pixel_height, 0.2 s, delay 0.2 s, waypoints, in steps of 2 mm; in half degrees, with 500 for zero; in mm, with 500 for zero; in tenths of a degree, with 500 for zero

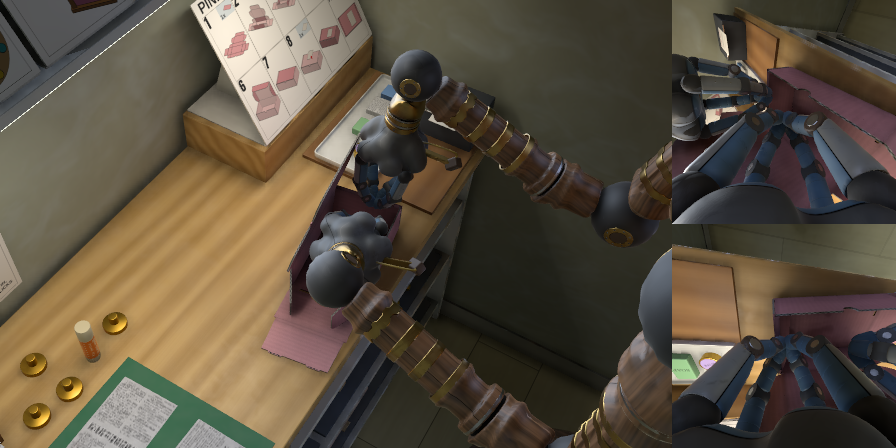R 116 1099 991, -15 99 -3, -92 -15 -37, 0, tips 0 -7 178, 10 2 179, 2 11 181, -8 3 179. L 82 1080 888, 18 58 79, 60 57 -56, 0, tips 0 8 179, 10 -1 181, -1 -8 180, -11 1 180. Base. Camera 1983, 3 77 64, 100 -4 0

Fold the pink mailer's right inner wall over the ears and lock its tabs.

R376204431498500499500t500523484i466498474m498462472r536497473 L358225431502501500501t500475483i462500471m501535472r534499474 B500500499
